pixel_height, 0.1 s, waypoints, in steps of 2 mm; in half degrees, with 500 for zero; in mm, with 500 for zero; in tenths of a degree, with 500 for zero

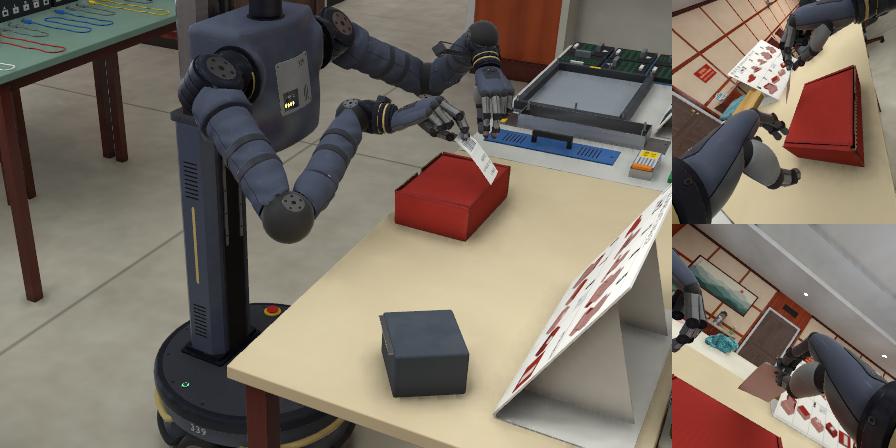R 256 641 1617, 80 53 -29, 50 -85 -18, 0, tips 14 42 123, 23 52 125, 6 53 124, -10 43 56, -22 42 51. L 335 692 1787, 3 97 -25, -9 25 96, 56, tips 15 -11 125, 24 -82 125, 6 -82 126, -10 -40 66, -22 -39 60. Base. Camera 1624, 1 46 89, 100 -1 0

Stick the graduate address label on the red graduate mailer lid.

R454128490500519500501t501517493i498491496m499493496r500499501l501498502 L485129466500499500501t500501500i500500500m500500500r500500500l500500500 B500500500
